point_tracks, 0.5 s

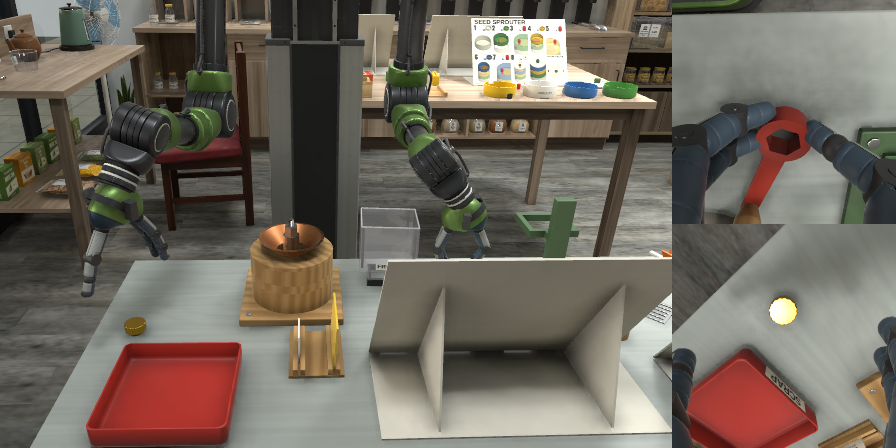R -355 75 967, -1 90 43, 53 -36 77, 126, tips 0 -75 146, 12 74 147, -12 74 147. L 259 86 1211, -1 90 43, 100 4 -6, 22, tips 0 21 144, 12 -14 146, -12 -21 145. Base. Camera 1356, 1 -90 -43
0: (113.9, 202.1, 0.916)
1: (87.7, 286.6, 0.911)
2: (157.9, 250.2, 1.024)
3: (0.000, -0.075, 0.146)
4: (0.012, 0.074, 0.147)
5: (-0.012, 0.074, 0.147)
10: (463.6, 211.9, 1.160)
11: (467.5, 264.1, 1.210)
12: (447.3, 263.2, 1.213)
13: (0.000, 0.021, 0.144)
14: (0.012, -0.014, 0.146)
15: (-0.012, -0.021, 0.145)
base: (0.000, 0.000, 0.000)

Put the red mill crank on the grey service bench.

0: (113.8, 202.1, 0.916)
1: (87.6, 286.6, 0.911)
2: (157.8, 250.2, 1.024)
5: (-0.012, 0.074, 0.146)
10: (463.1, 214.8, 1.163)
11: (463.4, 266.6, 1.213)
12: (450.4, 266.0, 1.215)
13: (0.000, -0.001, 0.134)
14: (0.012, -0.005, 0.142)
15: (-0.012, 0.006, 0.132)
